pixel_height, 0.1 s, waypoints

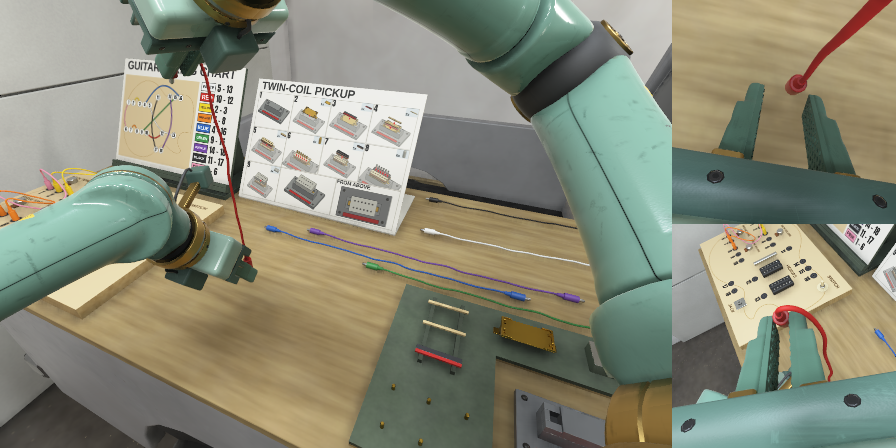R -159 50 362, -64 51 58, 67 0 74, 10. L -147 333 369, 23 82 53, 91 0 -41, 31. Base. Head -38 34. Camera 422, 0 56 83, 100 0 0

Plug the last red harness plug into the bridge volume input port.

R176061372500500500490 L242263094499500500500 B500500500 E505501
